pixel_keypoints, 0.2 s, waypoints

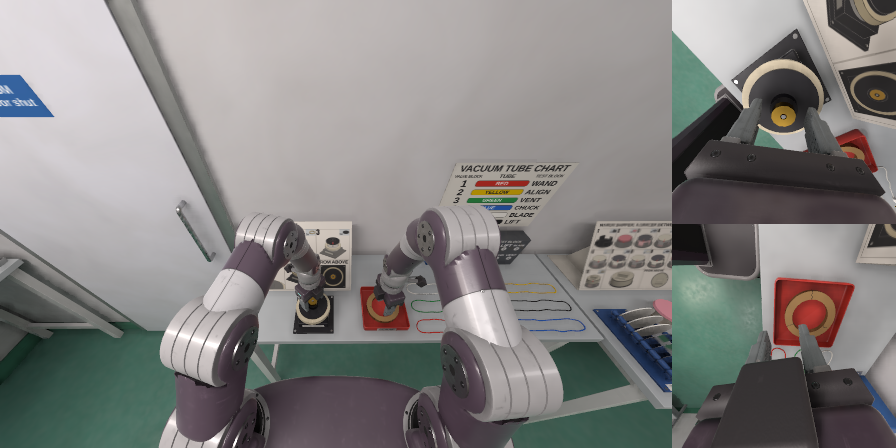R 162 267 740, 0 73 69, -26 -67 70, 42. L -84 275 808, 0 73 69, 69 -50 53, 60. Base. Camera 1713, 0 -73 -69

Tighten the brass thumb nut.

R554590500551632500544606500 L473585500485600503466626496 B500500500
